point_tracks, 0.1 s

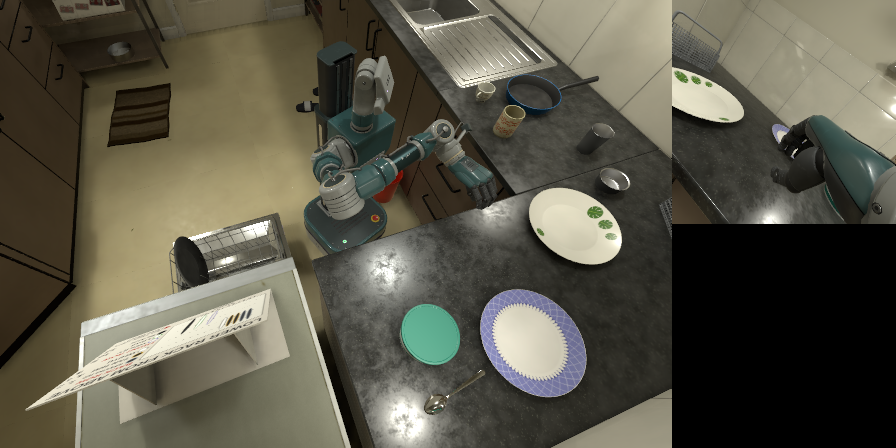R 416 -72 891, 34 76 56, 56 32 -76, 25, tips 16 27 125, 21 67 125, 4 67 125, -13 67 121, -28 70 110. Base. Camera 1729, 1 -48 -88
0: (476.1, 162.0, 0.824)
1: (472.4, 196.2, 0.908)
2: (486.7, 200.1, 0.874)
3: (0.016, 0.027, 0.125)
4: (0.021, 0.067, 0.125)
5: (0.004, 0.067, 0.125)
6: (-0.013, 0.067, 0.121)
7: (-0.028, 0.070, 0.110)
base: (0.000, 0.000, 0.000)

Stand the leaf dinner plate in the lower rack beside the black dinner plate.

0: (476.0, 161.9, 0.824)
1: (472.3, 196.1, 0.909)
2: (486.7, 200.0, 0.874)
3: (0.015, 0.027, 0.125)
base: (0.036, 0.008, 0.112)
